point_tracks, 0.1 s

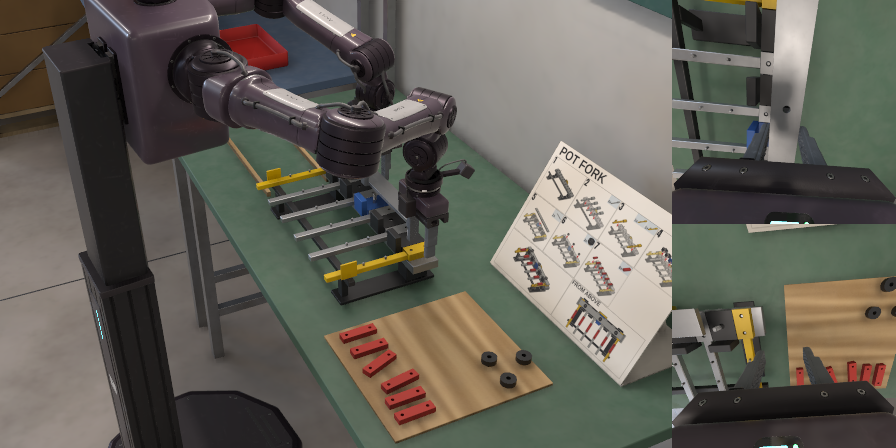R 165 36 1640, 2 83 55, 43 49 -76, 53. L 88 -106 1904, 2 84 55, 91 -25 34, 40. Base. Camera 1084, -3 -84 -55
0: (422.5, 188.7, 1.574)
1: (410.8, 232.3, 1.668)
2: (429.9, 251.5, 1.612)
10: (374.2, 128.2, 1.838)
11: (385.8, 173.1, 1.914)
12: (362.2, 179.1, 1.894)
base: (0.000, 0.000, 0.000)

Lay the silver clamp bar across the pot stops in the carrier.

0: (422.5, 188.9, 1.574)
1: (410.8, 232.4, 1.668)
2: (429.8, 251.6, 1.612)
10: (378.6, 137.6, 1.799)
11: (382.7, 185.0, 1.868)
12: (374.2, 187.2, 1.861)
